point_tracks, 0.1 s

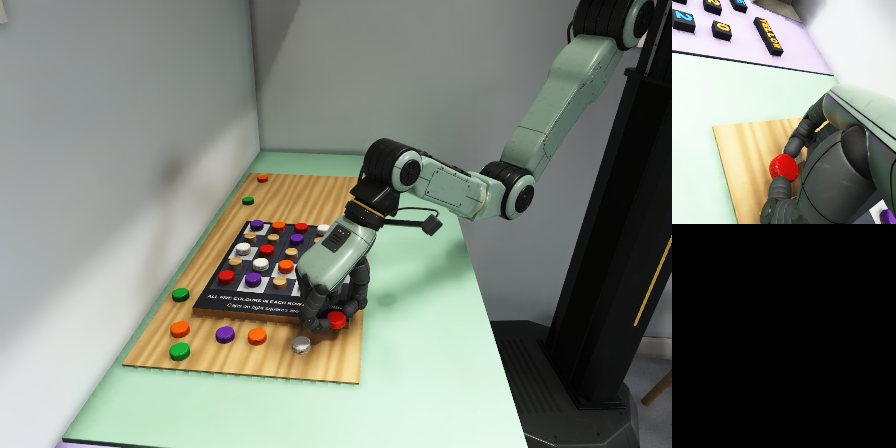R -2 155 719, -1 88 48, -79 29 -55, 13, tips 23 33 128, 23 78 131, 8 53 80, -13 50 71. Base. Camera 527, 1 -88 -48
0: (334.6, 257.5, 0.661)
1: (341.7, 317.3, 0.728)
2: (325.3, 325.8, 0.710)
3: (0.023, 0.033, 0.128)
4: (0.023, 0.078, 0.131)
5: (0.008, 0.053, 0.080)
6: (-0.013, 0.050, 0.071)
base: (0.000, 0.000, 0.000)

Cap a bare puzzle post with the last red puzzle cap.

0: (330.5, 236.7, 0.692)
1: (337.4, 296.1, 0.758)
2: (322.7, 303.2, 0.741)
3: (0.023, 0.035, 0.128)
4: (0.024, 0.075, 0.129)
6: (-0.013, 0.050, 0.072)
